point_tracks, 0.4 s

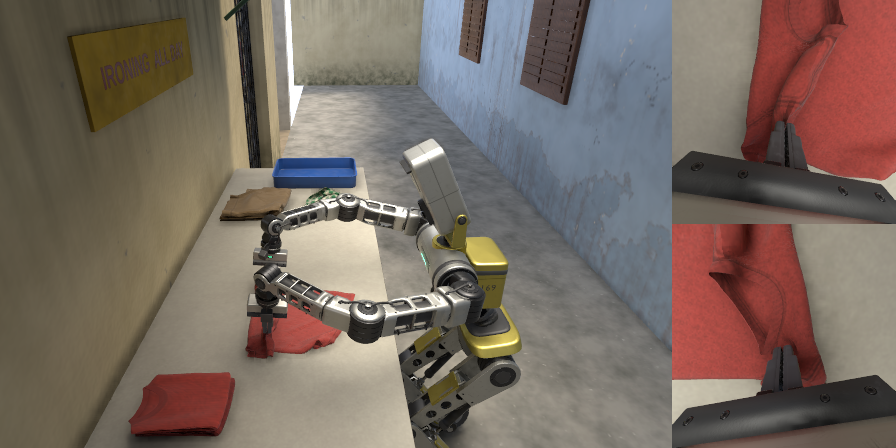R -228 204 1556, -9 96 26, -99 -7 -9, 2. L -201 306 1339, -10 79 60, 99 7 8, 2. Base. Camera 923, -1 -89 -45
0: (269.8, 249.7, 1.524)
1: (271.2, 283.1, 1.556)
2: (264.8, 282.7, 1.555)
10: (266.9, 299.1, 1.267)
11: (270.3, 327.5, 1.340)
12: (262.7, 327.1, 1.338)
base: (0.000, 0.000, 0.000)

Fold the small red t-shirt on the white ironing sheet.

0: (267.9, 245.1, 1.518)
1: (265.7, 278.9, 1.548)
2: (259.8, 278.1, 1.546)
10: (262.5, 293.6, 1.255)
11: (262.0, 321.8, 1.330)
12: (255.1, 320.9, 1.327)
